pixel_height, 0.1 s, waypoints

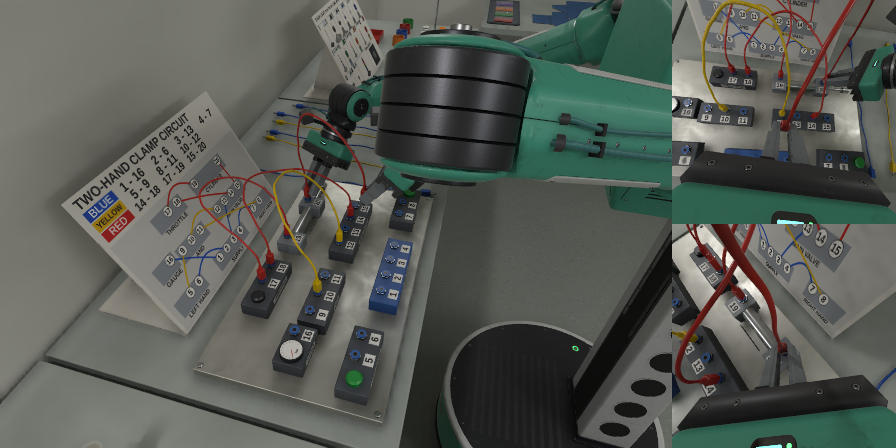R -60 610 846, -42 81 -40, -68 1 73, 12. L 58 500 674, -55 81 22, 37 0 93, 12. Base. Camera 684, 0 65 76, 100 1 0

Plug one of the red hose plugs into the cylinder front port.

R310189069501500500488 L368194184500500500488 B501499500
